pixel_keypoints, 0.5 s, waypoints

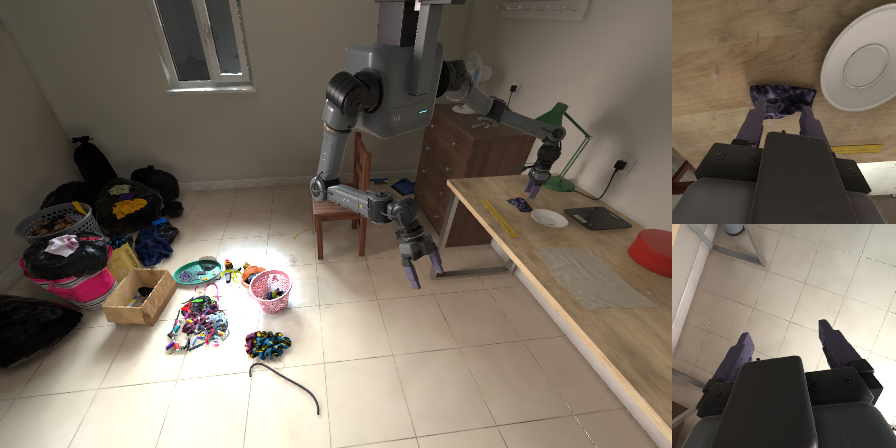R 274 158 862, 34 93 13, -80 36 -47, 94. L 957 -153 1417, 1 80 60, -22 58 -78, 50. Base. Camera 1607, 0 -80 -60

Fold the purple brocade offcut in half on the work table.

R577522500 L702417503696456502688445503 B500500500
